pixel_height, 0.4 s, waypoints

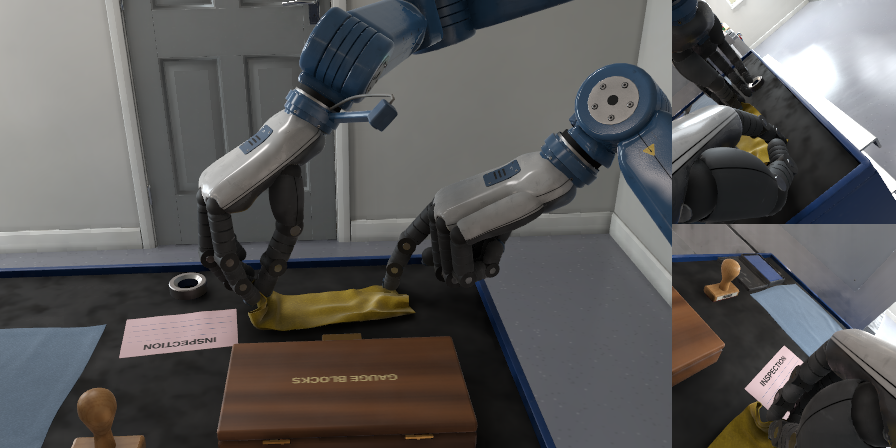R -98 413 716, 2 100 -5, -94 0 -34, 0, tips 22 64 174, 31 80 178, 6 75 177, -18 74 172, -39 77 155. L 144 448 738, -9 100 1, 99 9 -7, 0, tips 47 -111 134, 40 -156 172, 8 -57 90, -14 -54 83, -31 -53 77. Camera 453, -1 43 90, 100 2 0

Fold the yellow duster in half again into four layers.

R261286034t500494501i499500499m500505501r500509500l500507500 L465296003499500498500t500500500i500505502m500500500r501500500l500500500
